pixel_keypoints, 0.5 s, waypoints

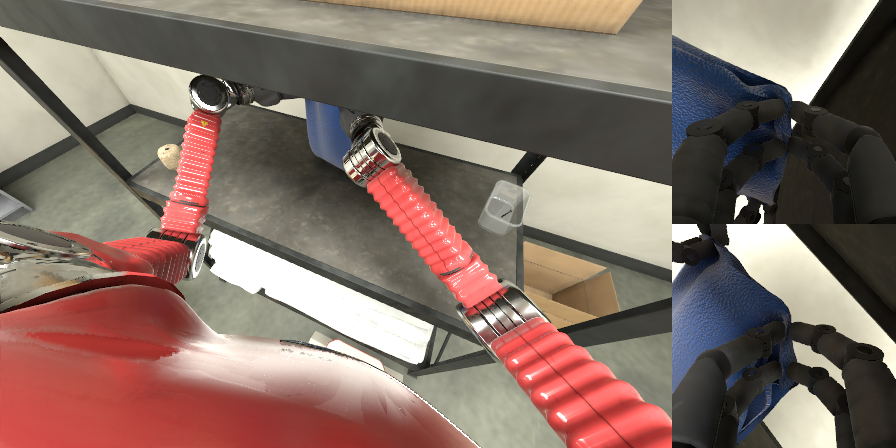R 52 -299 519, -2 -82 58, 68 -44 -59, 0, tips 19 -5 147, 18 11 146, -18 9 144, -18 -8 146. L -75 -373 571, 80 -48 36, -17 -76 -63, 1, tips 16 10 147, 18 -7 144, -18 -5 144, -18 10 147. Head 25 54. Camera 1435, 0 -58 -81

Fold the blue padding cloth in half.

R537317513530271490537260485t499533476i500457470m500463474r500541469 L435271508476236489478246483t502467479i500538474m500537473r500457468
